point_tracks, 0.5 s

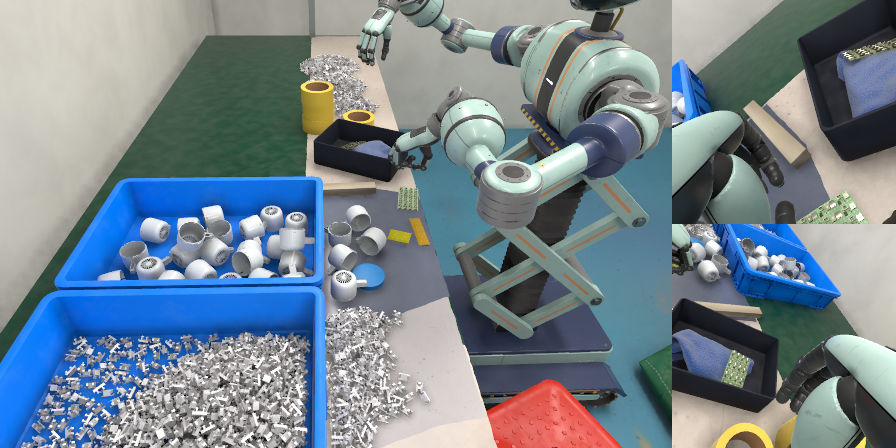R 125 -501 1329, 0 78 62, -68 46 -58, 46, tips 15 16 124, 21 77 125, 4 77 126, -12 77 122. L 184 -135 1116, 2 77 63, 98 10 -15, 7, tips 17 -31 106, 18 -63 108, 6 -44 74, -10 -40 66. Camera 671, 1 -78 -62
0: (378.6, 14.8, 1.254)
1: (382.9, 55.0, 1.347)
2: (369.4, 60.2, 1.310)
3: (0.015, 0.016, 0.124)
4: (0.021, 0.077, 0.125)
5: (0.004, 0.077, 0.126)
6: (-0.012, 0.077, 0.122)
10: (411.7, 127.1, 1.040)
11: (412.5, 170.5, 1.114)
12: (401.9, 169.6, 1.118)
13: (0.017, -0.031, 0.106)
14: (0.018, -0.063, 0.108)
15: (0.006, -0.044, 0.074)
16: (-0.010, -0.040, 0.066)

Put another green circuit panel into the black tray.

0: (378.6, 14.9, 1.254)
1: (382.8, 55.0, 1.348)
2: (369.3, 60.2, 1.310)
4: (0.021, 0.077, 0.126)
5: (0.004, 0.078, 0.125)
6: (-0.012, 0.077, 0.121)
10: (411.3, 155.2, 1.069)
11: (416.8, 196.3, 1.141)
12: (396.2, 194.5, 1.148)
13: (0.015, -0.013, 0.110)
14: (0.015, -0.080, 0.111)
15: (0.006, -0.044, 0.075)
